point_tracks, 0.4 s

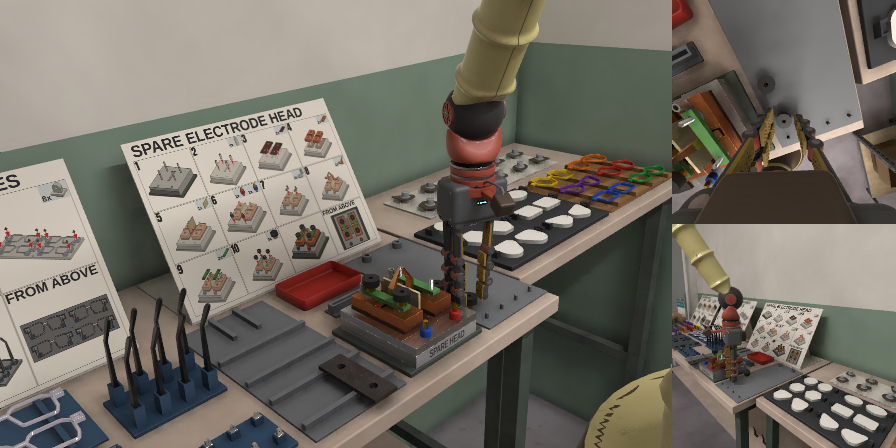R 205 100 1003, 5 93 38, 93 -19 33, 33. Base. Camera 1342, -5 -92 -38
0: (470.3, 215.3, 0.957)
1: (453.3, 291.6, 0.994)
2: (483.1, 284.0, 1.011)
base: (0.000, 0.000, 0.000)

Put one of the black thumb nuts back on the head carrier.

0: (470.5, 215.2, 0.957)
1: (458.7, 290.0, 0.997)
2: (478.2, 285.1, 1.008)
